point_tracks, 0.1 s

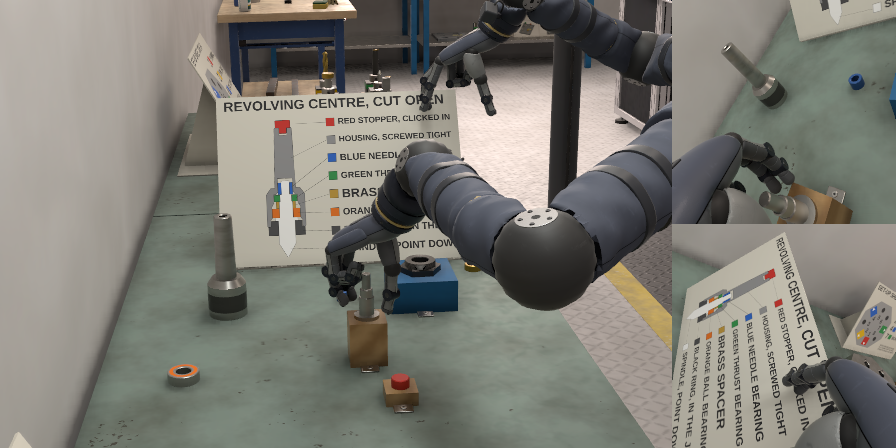R 206 -199 1764, 3 95 31, -87 -13 47, 96, tips 15 -12 123, 24 105 124, 6 106 125, -10 40 66, -22 39 60. L 40 99 1387, 3 95 31, 80 16 -58, 48, tips 15 -14 125, 24 -77 125, 6 -77 126, -10 -41 66, -21 -39 60. Base. Camera 609, -3 -95 -31
0: (457.5, 33.8, 1.727)
1: (489.1, 107.9, 1.736)
2: (425.4, 102.8, 1.791)
3: (0.015, -0.012, 0.123)
4: (0.024, 0.105, 0.124)
5: (0.006, 0.106, 0.125)
6: (-0.010, 0.040, 0.066)
7: (-0.022, 0.039, 0.060)
10: (363.0, 211.0, 1.350)
11: (386.2, 302.5, 1.367)
12: (344.3, 292.1, 1.407)
13: (0.015, -0.014, 0.125)
14: (0.024, -0.077, 0.125)
15: (0.006, -0.077, 0.126)
16: (-0.010, -0.041, 0.066)
17: (-0.021, -0.039, 0.060)
base: (0.000, 0.000, 0.000)

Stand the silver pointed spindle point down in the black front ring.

0: (457.4, 33.8, 1.727)
1: (489.1, 108.0, 1.737)
2: (425.4, 102.8, 1.791)
7: (-0.021, 0.038, 0.060)
10: (363.1, 211.6, 1.350)
11: (383.6, 302.4, 1.370)
12: (346.7, 293.2, 1.405)
13: (0.015, -0.018, 0.125)
14: (0.024, -0.072, 0.125)
15: (0.006, -0.071, 0.126)
16: (-0.010, -0.041, 0.065)
